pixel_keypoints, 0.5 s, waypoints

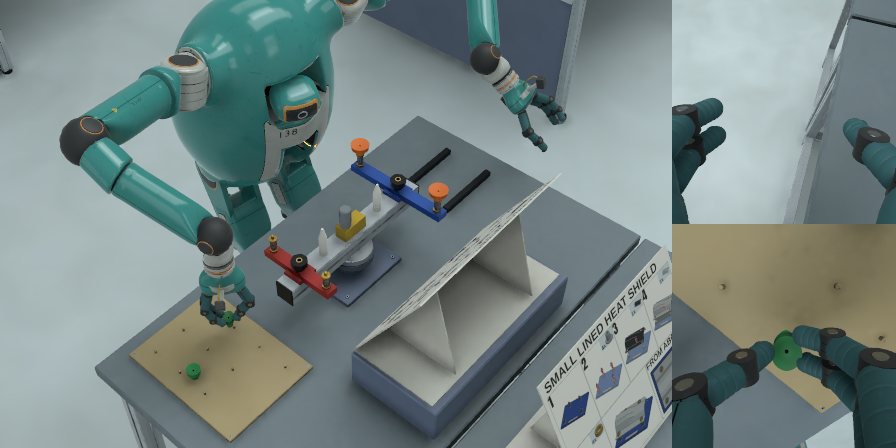R -218 187 1899, 4 70 71, -100 9 -4, 14, tips 0 -15 144, 12 14 145, -12 17 145. L 504 -219 2197, 68 69 24, -46 66 -59, 90, tips 0 54 146, 12 -53 147, -12 -53 146. Base. Camera 1560, -3 -69 -73

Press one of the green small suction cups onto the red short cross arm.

R454489456469563448459563451t500515493i500489496m500488495 L679306500702384499718339501t500500500i500500500m500500501 B500500500
